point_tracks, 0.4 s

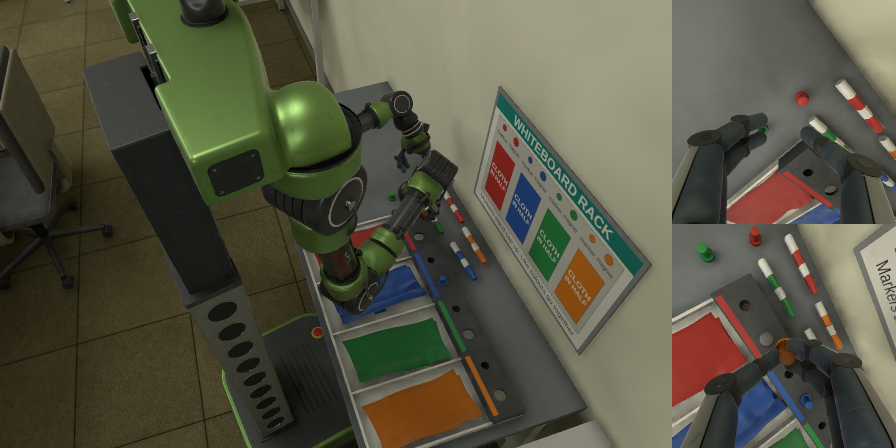R 244 -27 1381, 34 42 84, 94 -7 -34, 3, tips 0 -11 145, 12 11 146, -12 7 146. L 240 -168 1551, 6 62 78, 82 42 -39, 36, tips 0 27 145, 12 -26 147, -12 -26 147. Base. Camera 1227, -6 -62 -78
0: (414.7, 192.9, 1.280)
1: (419.3, 213.7, 1.385)
2: (427.5, 213.1, 1.377)
3: (0.000, -0.011, 0.145)
4: (0.012, 0.011, 0.146)
5: (-0.012, 0.007, 0.146)
10: (414.9, 139.9, 1.457)
11: (420.3, 172.2, 1.540)
12: (404.4, 165.5, 1.562)
13: (0.000, 0.027, 0.145)
14: (0.012, -0.026, 0.147)
15: (-0.012, -0.026, 0.147)
base: (0.000, 0.000, 0.000)

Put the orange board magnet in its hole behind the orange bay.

0: (412.8, 213.8, 1.254)
1: (428.3, 232.9, 1.348)
2: (435.1, 230.3, 1.340)
3: (0.000, -0.003, 0.141)
4: (0.012, 0.002, 0.142)
5: (-0.012, 0.002, 0.144)
10: (415.0, 139.9, 1.457)
11: (420.3, 172.2, 1.540)
12: (404.5, 165.5, 1.562)
13: (0.000, 0.028, 0.145)
